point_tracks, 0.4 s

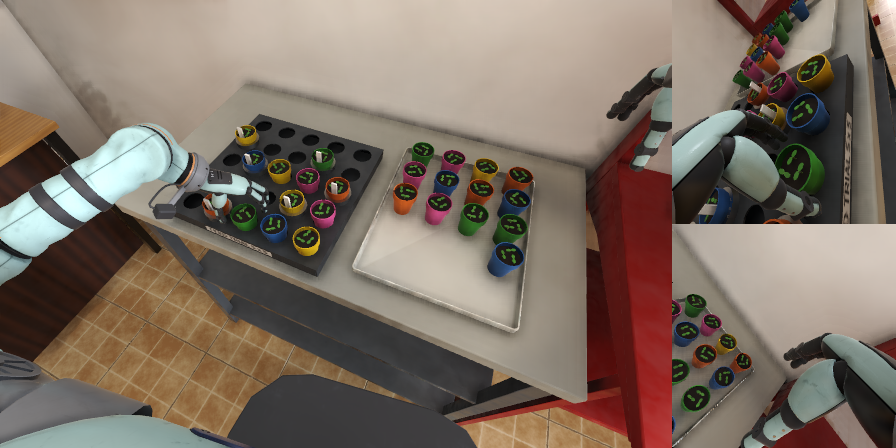R 363 -110 391, 2 58 81, 26 -79 56, 81, tips 13 -10 103, 18 89 104, 3 89 105. L -181 -22 616, 2 58 81, -94 29 -18, 68, tips 12 1 104, 18 -79 105, 3 -80 105. Base. Head 15 50. Camera 550, -2 -58 -81
0: (721.7, 30.3, 0.294)
1: (638.3, 161.9, 0.363)
2: (617.3, 110.7, 0.419)
3: (0.013, -0.010, 0.103)
4: (0.018, 0.089, 0.104)
5: (0.003, 0.089, 0.105)
10: (223.2, 167.3, 0.518)
11: (219.8, 218.3, 0.608)
12: (264.4, 205.4, 0.624)
13: (0.012, 0.001, 0.104)
14: (0.018, -0.079, 0.105)
15: (0.003, -0.080, 0.105)
base: (0.000, 0.000, 0.000)
head: (0.264, 0.874)

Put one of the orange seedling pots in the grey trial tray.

0: (721.9, 30.4, 0.294)
1: (638.3, 162.0, 0.363)
2: (617.4, 110.7, 0.419)
10: (221.7, 143.7, 0.481)
11: (218.2, 201.7, 0.571)
12: (265.8, 188.4, 0.587)
13: (0.013, 0.001, 0.104)
14: (0.018, -0.080, 0.105)
